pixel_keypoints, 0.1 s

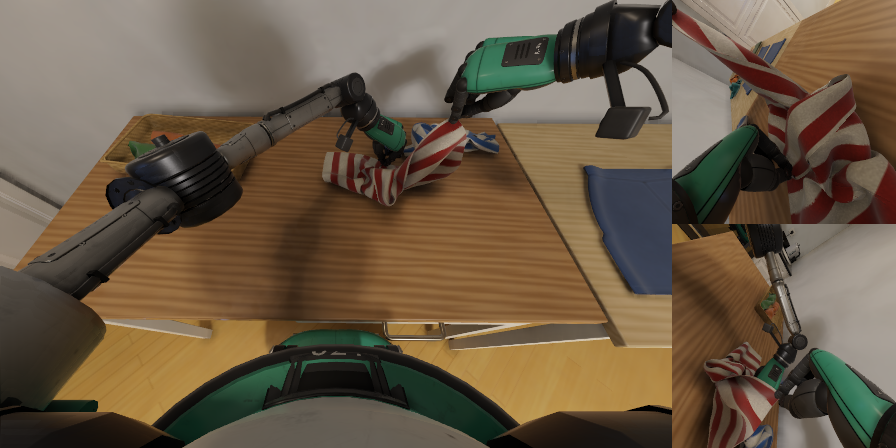R 201 -183 381, -3 10 99, -95 -31 0, 0, tips 8 42 124, 18 45 123, 6 44 64, -10 43 56, -22 42 51. L 133 -168 607, 9 31 95, -97 -19 15, 0, tips 11 -43 125, 17 -50 125, 6 -44 70, -10 -40 62, -21 -39 56. Base. Head 0 52. Camera 1283, 0 -52 -86

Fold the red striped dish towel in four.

R673251500t508509498i501494498m500500500r500500500l500500500 L555355478544402482552404482t506481493i503520491m500500497r500500497l500500499 B500500500 E500500
